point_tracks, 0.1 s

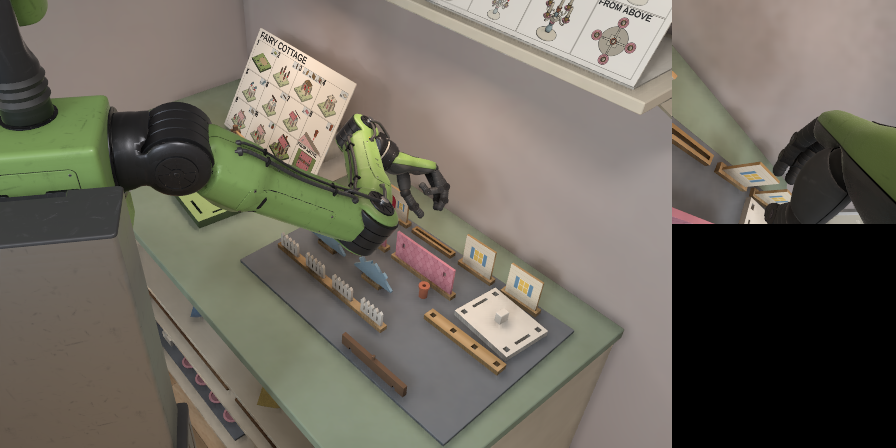R 195 -34 1394, 33 93 15, 89 -36 27, 28, tips 15 26 124, 24 68 125, 7 68 125, -10 40 66. Base. Camera 1859, 1 -77 -64
0: (409.5, 153.2, 1.377)
1: (417.9, 211.0, 1.388)
2: (437.1, 203.0, 1.401)
3: (0.015, 0.026, 0.124)
4: (0.024, 0.068, 0.125)
5: (0.007, 0.068, 0.125)
6: (-0.010, 0.040, 0.066)
base: (0.000, 0.000, 0.000)

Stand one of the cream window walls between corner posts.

0: (421.2, 158.4, 1.382)
1: (432.3, 215.6, 1.389)
2: (450.6, 206.9, 1.404)
5: (0.007, 0.069, 0.125)
